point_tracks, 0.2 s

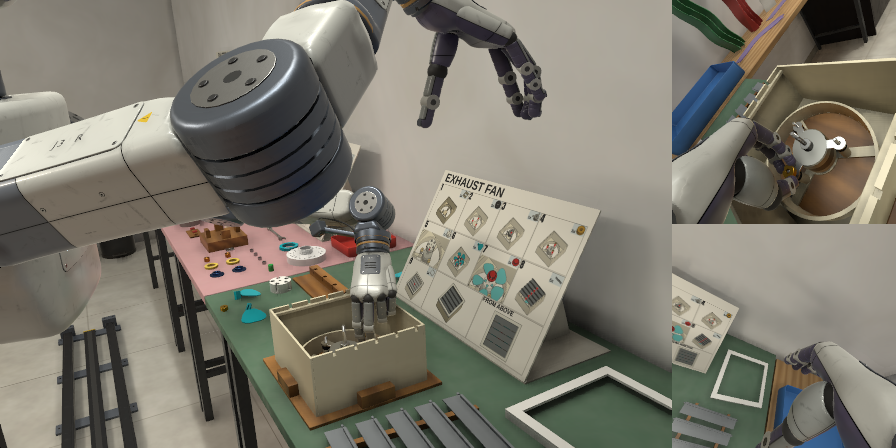R 160 -129 669, 8 95 29, 98 -13 14, 96, tips 15 -12 123, 21 106 124, 4 106 125, -13 107 122, -28 104 102. L 55 190 1012, 8 96 26, 13 -26 96, 9, tips 15 -34 124, 24 -59 125, 6 -58 125, -10 -42 57, -22 -42 51. Base. Camera 1346, -8 -95 -29
0: (472.1, 0.5, 0.634)
1: (425.3, 116.4, 0.660)
2: (520.5, 106.2, 0.677)
3: (0.015, -0.012, 0.123)
4: (0.021, 0.106, 0.124)
5: (0.004, 0.106, 0.125)
6: (-0.013, 0.107, 0.122)
7: (-0.028, 0.104, 0.102)
10: (361.2, 266.8, 0.982)
11: (366.9, 328.0, 1.026)
12: (365.5, 335.4, 0.999)
13: (0.015, -0.034, 0.124)
14: (0.024, -0.059, 0.125)
15: (0.006, -0.058, 0.125)
16: (-0.010, -0.042, 0.057)
17: (-0.022, -0.042, 0.051)
base: (0.000, 0.000, 0.000)

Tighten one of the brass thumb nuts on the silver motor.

0: (472.3, 0.8, 0.634)
1: (425.4, 116.7, 0.660)
2: (520.7, 106.5, 0.677)
10: (365.0, 267.3, 0.978)
11: (368.8, 329.6, 1.020)
12: (363.5, 334.2, 1.003)
13: (0.016, -0.047, 0.120)
14: (0.023, -0.053, 0.123)
15: (0.006, -0.051, 0.121)
16: (-0.011, -0.043, 0.056)
17: (-0.021, -0.042, 0.051)
